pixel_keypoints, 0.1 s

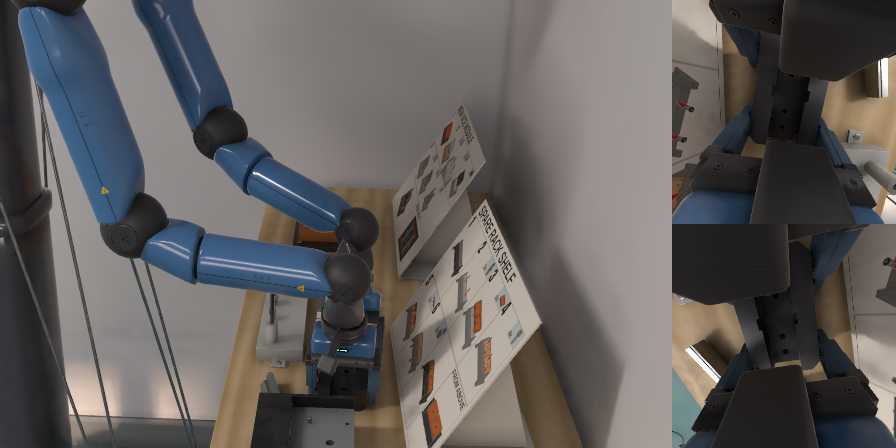R 11 265 1435, -2 83 55, 99 7 -8, 85. L 19 232 1507, -7 100 7, -99 -7 9, 84. Base. Camera 1700, 4 -91 -40

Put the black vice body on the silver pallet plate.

R506660500476742500534750500 L515599500483700499538708500 B500500500
